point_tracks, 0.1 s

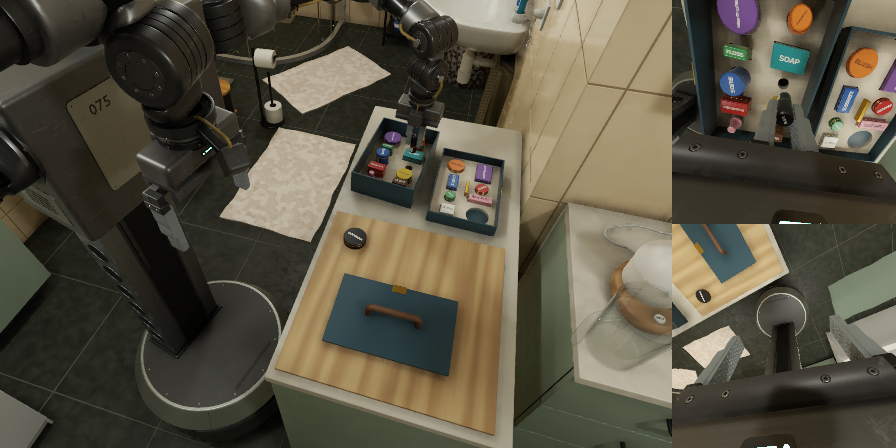R -159 -20 548, 0 64 77, -50 66 -56, 110. L 211 -225 1158, 0 64 77, 92 31 -25, 18. Camera 868, 0 -64 -77
0: (186.3, 131.7, 0.457)
1: (242.5, 176.9, 0.585)
2: (174.6, 242.2, 0.512)
10: (420.3, 101.6, 1.066)
11: (420.1, 141.5, 1.153)
12: (406.5, 137.9, 1.163)

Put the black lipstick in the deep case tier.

0: (186.3, 132.0, 0.456)
1: (242.5, 177.0, 0.585)
2: (174.6, 242.4, 0.512)
10: (419.3, 106.8, 1.077)
11: (416.1, 145.1, 1.167)
12: (409.0, 143.1, 1.172)
